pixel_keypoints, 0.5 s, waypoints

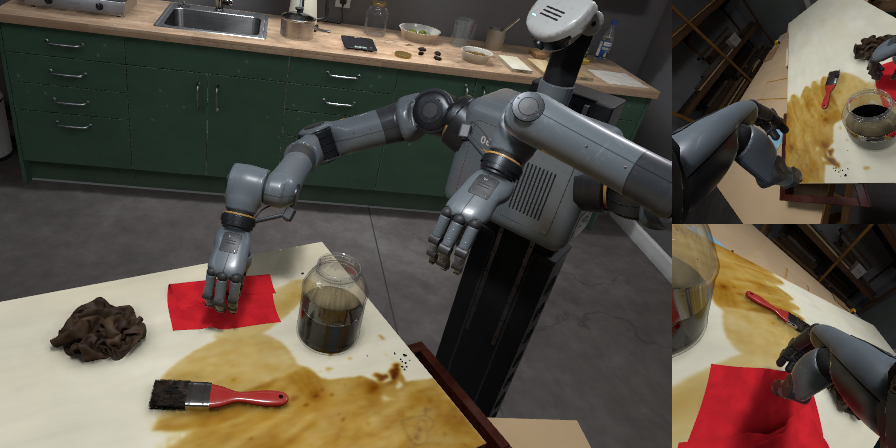R -197 144 1080, -14 84 52, -17 50 -85, 22, tips 17 27 124, 25 65 125, 6 66 125, -14 66 121. L 186 41 917, -14 83 54, 61 -35 71, 58, tips 17 -10 124, 27 -84 125, 6 -84 125, -16 -84 121. Camera 1684, 14 -84 -53

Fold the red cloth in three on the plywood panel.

R401541493397606495399630492t500499500i500501500m500501500r500500499 L633440500623523498603549502t500500500i500500500m500500500r500501500
